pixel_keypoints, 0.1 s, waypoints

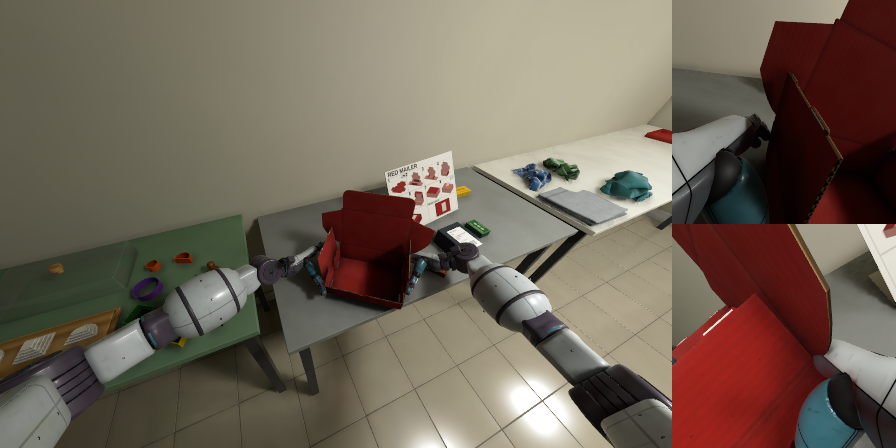R 215 195 821, -76 65 -10, -49 -45 75, 119, tips 17 -10 152, 30 161 130, 6 161 132. L -15 173 836, 80 53 29, -14 63 -76, 119, tips 22 45 130, 29 -160 130, 6 -161 132. Base. Head 0 42. Camera 1515, 0 -74 -67

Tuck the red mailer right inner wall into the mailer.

R580545498570598499544562499t500500500i501498501m500500500 L470543503494590502500547502t504497502i500500500m500500500 B500500500 E499500
